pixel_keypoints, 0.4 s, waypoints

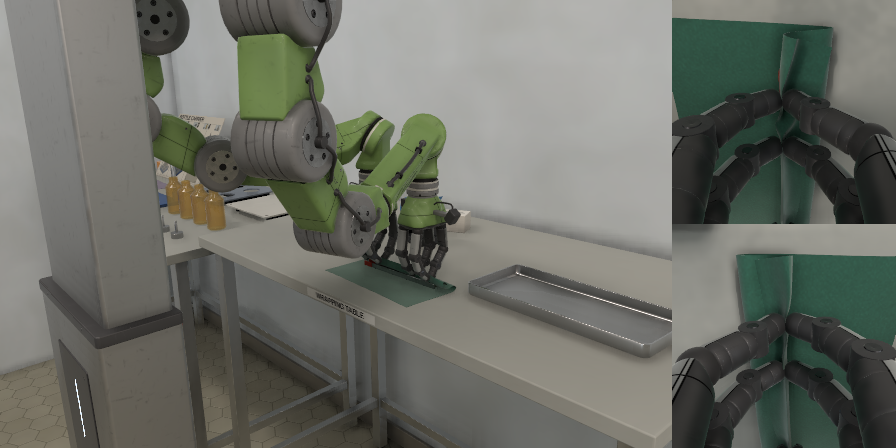R 166 89 1174, 4 96 27, -81 19 -56, 0, tips 18 -6 148, 18 8 148, -18 7 148, -18 -7 148. L 83 64 1281, 5 96 27, 81 -20 56, 0, tips 19 6 148, 18 -9 147, -18 -8 148, -18 7 148. Base. Camera 1321, -4 -96 -27

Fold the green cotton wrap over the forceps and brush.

R588472505597560512574568491t500477499i500521499m500522499r500478499 L541456506551536512528543492t500526499i500478499m500476499r500525499 B500500500
